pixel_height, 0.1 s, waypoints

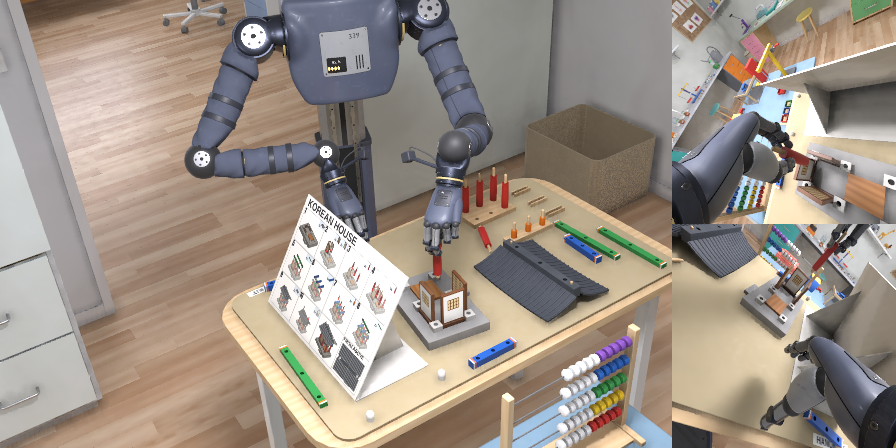R -56 1160 1726, 0 100 0, 44 0 -90, 96, tips 15 -12 123, 21 106 124, 4 106 125, -13 107 122, -28 104 102. L 131 1022 1448, 0 100 1, 37 -1 93, 12, tips 15 -34 124, 24 -61 125, 6 -61 125, -10 -42 57, -22 -42 52. Base. Camera 1263, -5 55 84, 100 9 0

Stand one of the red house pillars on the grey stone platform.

R354233102t500500500r500500500 L434257232499495501488t500494498i499503499m500503499r500500500l500500500 B500500501
